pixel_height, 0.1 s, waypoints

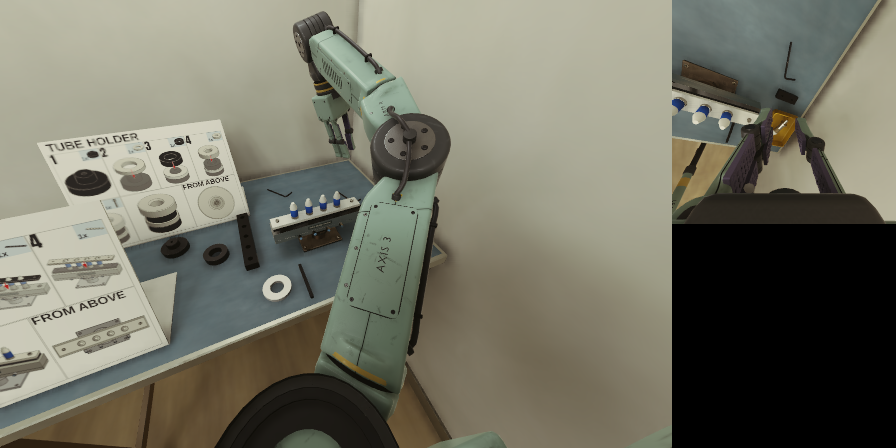R 28 269 603, 29 96 3, 62 -21 76, 29. Base. Head -16 43. Camera 493, 0 68 73, 100 0 0

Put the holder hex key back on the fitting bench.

R340142245523493513540 B499500500 E503497
